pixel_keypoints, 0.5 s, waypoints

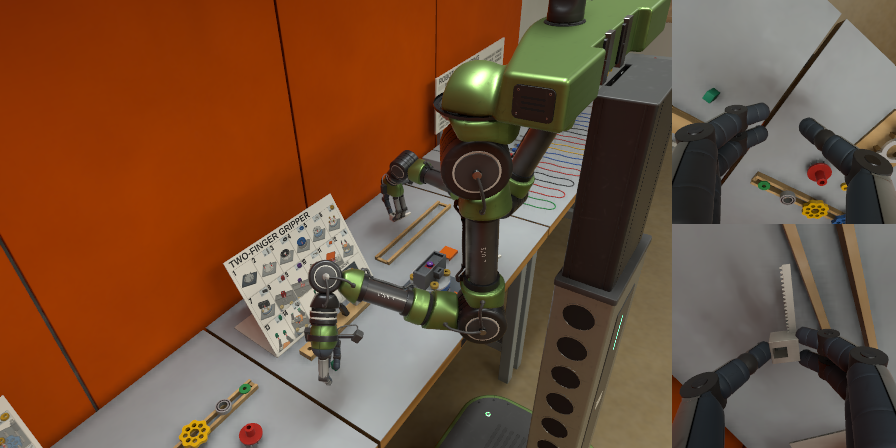R 204 -35 1836, 10 82 56, 51 44 -74, 21, tips 0 -18 145, 12 19 147, -12 20 146. L -14 338 1193, 10 82 56, -17 57 -80, 27, tips 0 23 146, 12 -21 147, -12 -22 146. Base. Camera 1883, -10 -82 -56

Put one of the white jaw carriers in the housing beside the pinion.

R554389458553435457558439463t500508498i500493498m500494498 L480597436484673436489646443t500500500i500501500m500500500
